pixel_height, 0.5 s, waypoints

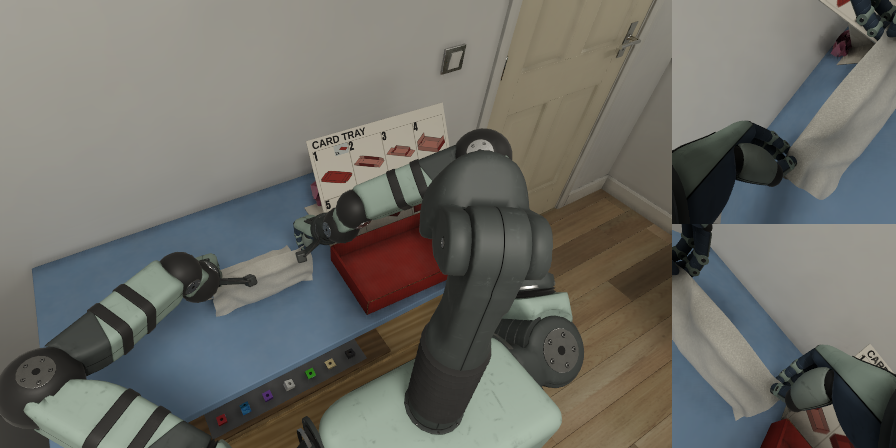R -73 758 677, -12 99 6, -54 -12 83, 0, tips 13 37 102, 14 48 105, 3 45 104, -11 41 103. L -252 768 585, 2 99 14, 36 12 -93, 0, tips 15 -40 101, 18 -52 105, 3 -52 104, -11 -47 102. Base. Camera 911, 0 71 71, 100 0 0

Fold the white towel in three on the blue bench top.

R296223212502496506500t503521489i503483493m501496498r500500500 L209259200507502499500t501483491i499514494m501507497r500500500 B500500500
